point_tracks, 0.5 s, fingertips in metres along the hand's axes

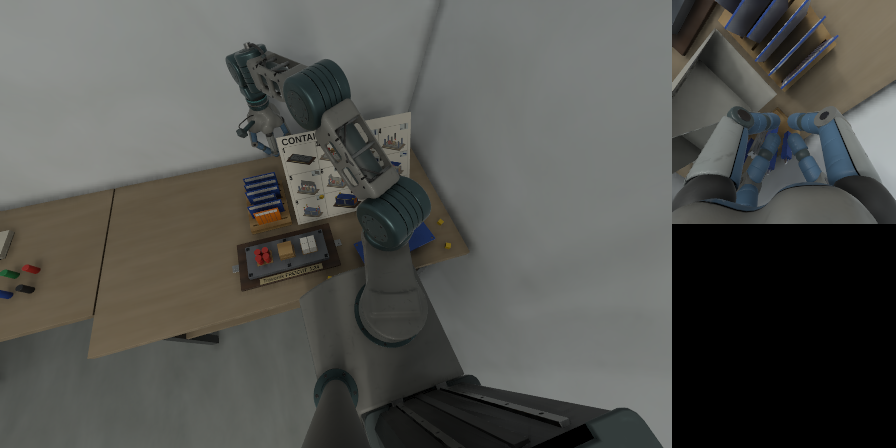R -206 -255 844, 7 51 86, -31 -81 50, 22, tips 0 -20 157, 20 0 157, 0 20 157, -20 0 157. Base. Head -17 62. Camera 786, 0 -47 -88
0: (262.6, 115.8, 0.741)
1: (274.9, 151.2, 0.833)
2: (272.6, 143.0, 0.854)
3 thumb: (0.000, -0.020, 0.157)
4 index: (0.020, 0.000, 0.157)
5 middle: (0.000, 0.020, 0.157)
6 ring: (-0.020, 0.000, 0.157)
base: (0.000, 0.000, 0.000)
head: (-0.295, 1.081)

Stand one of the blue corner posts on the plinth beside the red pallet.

0: (284.3, 104.9, 0.746)
1: (291.5, 140.7, 0.842)
2: (289.4, 132.2, 0.861)
5 middle: (0.000, 0.021, 0.157)
6 ring: (-0.021, 0.000, 0.157)
